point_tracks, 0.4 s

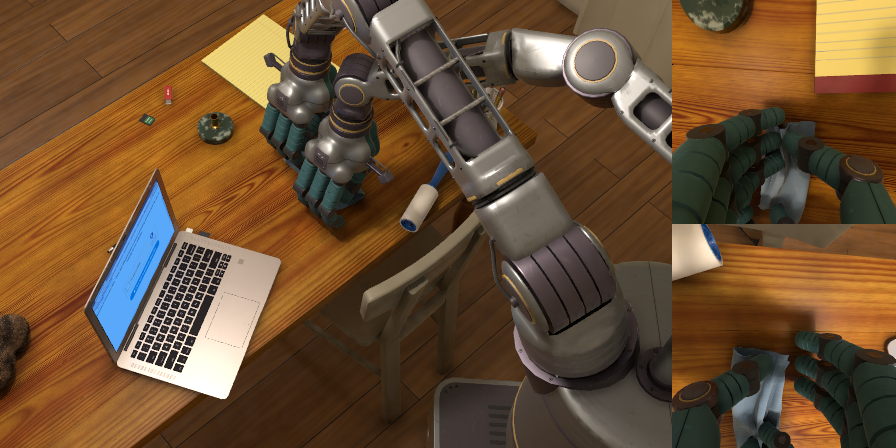R 0 -51 1988, -12 61 78, -70 51 -50, 29, tips 0 -30 232, 37 27 235, 0 28 235, -37 27 235. L -81 -171 2061, -12 61 78, 70 -50 50, 0, tips 0 14 229, 37 -11 233, 0 -14 234, -37 -11 233. Camera 1679, 2 -54 -84
0: (341.7, 161.6, 1.894)
1: (342.9, 193.4, 2.000)
2: (326.6, 205.0, 1.975)
3: (0.000, -0.030, 0.232)
4: (0.037, 0.027, 0.235)
5: (0.000, 0.028, 0.235)
6: (-0.037, 0.027, 0.235)
10: (303.2, 106.2, 1.967)
11: (301.4, 143.0, 2.066)
12: (294.8, 147.2, 2.055)
13: (0.000, 0.014, 0.229)
14: (0.037, -0.011, 0.233)
15: (0.000, -0.014, 0.234)
16: (-0.037, -0.011, 0.233)

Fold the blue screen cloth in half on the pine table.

0: (341.8, 163.4, 1.897)
1: (342.8, 195.3, 2.004)
2: (326.1, 207.0, 1.978)
3: (0.000, -0.032, 0.233)
4: (0.037, 0.028, 0.235)
6: (-0.037, 0.027, 0.234)
10: (300.2, 102.9, 1.955)
11: (300.2, 140.3, 2.053)
12: (293.6, 144.6, 2.044)
13: (0.000, 0.011, 0.228)
15: (0.000, -0.011, 0.233)
16: (-0.037, -0.010, 0.233)
